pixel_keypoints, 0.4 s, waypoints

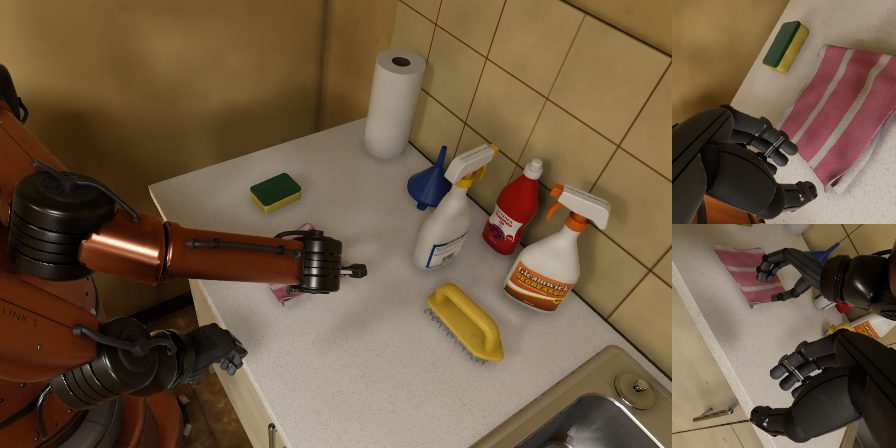R -170 193 659, -8 68 73, 65 -52 55, 27, tips 13 19 105, 18 59 105, 3 59 105, -11 59 102. L -87 97 862, -15 65 74, 41 72 -56, 26, tips 12 -20 105, 18 -59 105, 3 -59 105, -11 -58 103. Camera 768, 8 -68 -73

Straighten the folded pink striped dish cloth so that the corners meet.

R361643501357735499388695502t500499500i500501500m500501500r500500500 L453513501453596499444560504t500500500i500499500m500499500r500499500
